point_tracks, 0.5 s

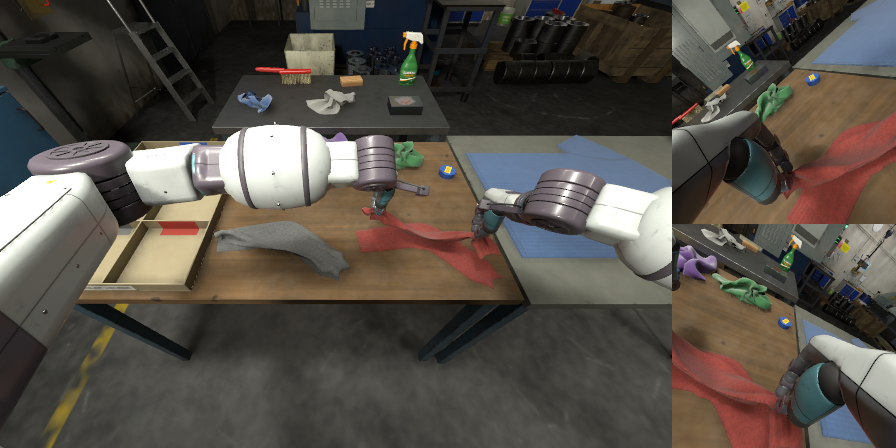R 366 18 642, -1 64 77, 29 -73 62, 0, tips 22 53 151, 29 69 154, 6 66 153. L 119 -44 694, -1 64 77, -29 73 -62, 0, tips 22 -51 152, 30 -70 154, 6 -68 153. Base. Head 0 50. Camera 1407, 0 -64 -77
0: (503.3, 196.0, 0.551)
1: (479.2, 233.2, 0.636)
2: (478.7, 227.3, 0.649)
3: (0.022, 0.053, 0.151)
4: (0.029, 0.069, 0.154)
5: (0.006, 0.066, 0.153)
10: (385.3, 172.1, 0.602)
11: (377.6, 209.5, 0.688)
12: (378.9, 204.5, 0.700)
13: (0.022, -0.051, 0.152)
14: (0.030, -0.070, 0.154)
15: (0.006, -0.068, 0.153)
base: (0.000, 0.000, 0.000)
head: (0.001, 0.879)

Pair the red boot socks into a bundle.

0: (499.9, 209.0, 0.570)
1: (476.9, 243.4, 0.656)
2: (476.4, 237.4, 0.668)
3: (0.025, 0.074, 0.142)
4: (0.029, 0.054, 0.148)
5: (0.007, 0.062, 0.150)
10: (382.0, 184.7, 0.621)
11: (375.2, 219.5, 0.707)
12: (376.5, 214.4, 0.719)
13: (0.024, -0.073, 0.142)
14: (0.029, -0.055, 0.148)
15: (0.006, -0.063, 0.151)
head: (-0.001, 0.878)
